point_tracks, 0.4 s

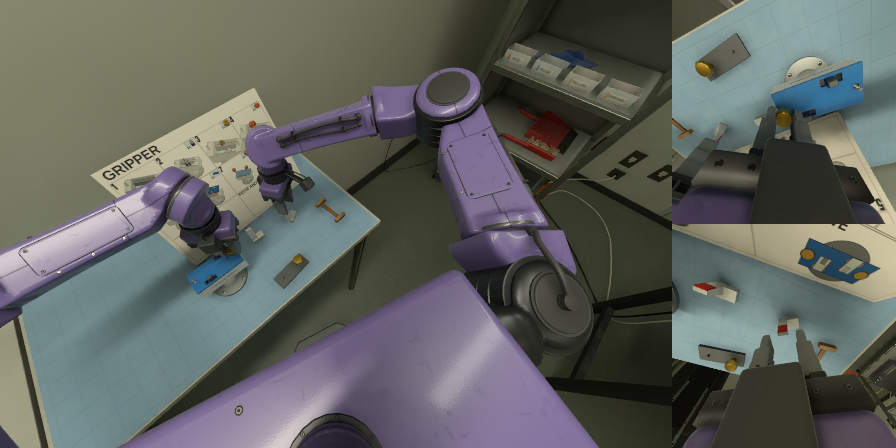R -144 -55 661, 0 50 86, 24 -84 49, 34. L -254 59 560, 0 50 87, -98 17 -10, 24. Camera 629, 0 -50 -87
0: (274.6, 174.6, 0.557)
1: (280.9, 211.4, 0.648)
2: (287.5, 196.0, 0.674)
10: (204.8, 222.5, 0.456)
11: (219.6, 249.3, 0.558)
12: (238.2, 246.0, 0.562)

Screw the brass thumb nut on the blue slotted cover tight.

0: (274.6, 174.6, 0.557)
1: (280.8, 211.4, 0.647)
2: (287.4, 196.0, 0.674)
10: (204.4, 222.2, 0.455)
11: (226.8, 244.6, 0.563)
12: (230.8, 250.4, 0.555)
